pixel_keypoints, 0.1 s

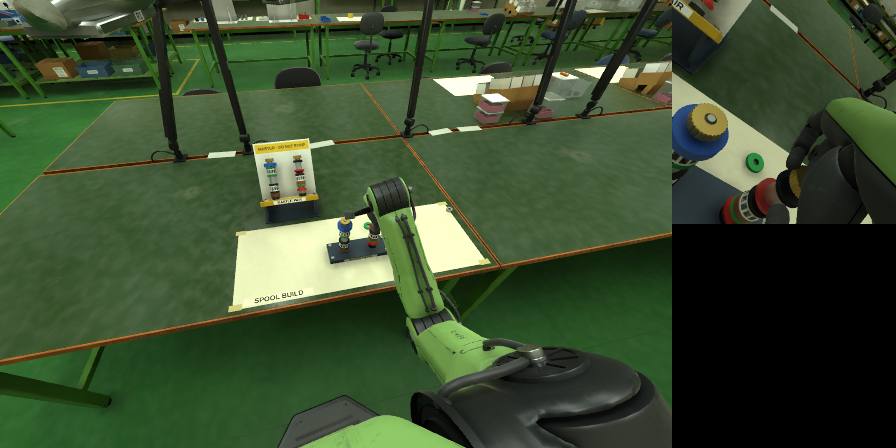R 109 -3 700, 15 64 75, -8 -75 66, 20, tips 18 23 106, 19 73 108, 6 43 75, -10 40 66. Base. Head -18 48. Camera 663, 0 -67 -74

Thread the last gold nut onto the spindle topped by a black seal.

R546450506548504506546492498t499500500i498498500m500500500r500500500 B500500500 E501499
